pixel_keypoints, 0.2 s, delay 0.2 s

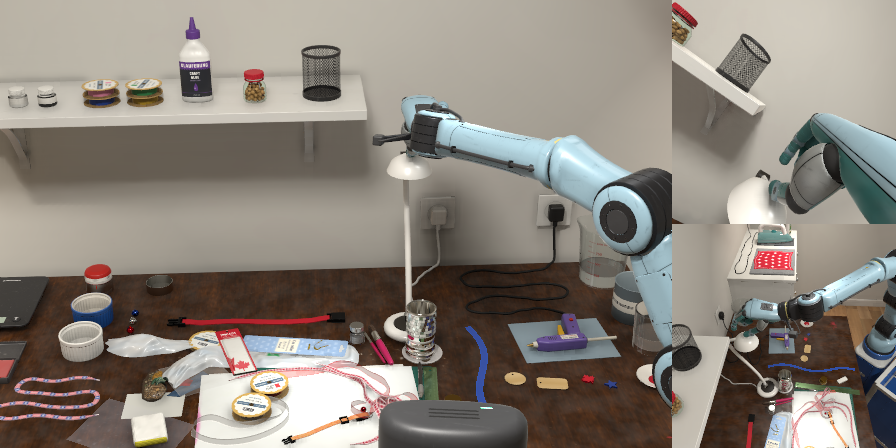R 153 -171 1945, 0 43 90, -2 -90 43, 15, tips 18 32 147, 18 78 149, 8 52 89, -12 48 79, -25 47 71. Camera 1130, -1 -90 -44

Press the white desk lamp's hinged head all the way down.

R575312469572379467574353470t499498501i500501500m500500501r500500500l500500501
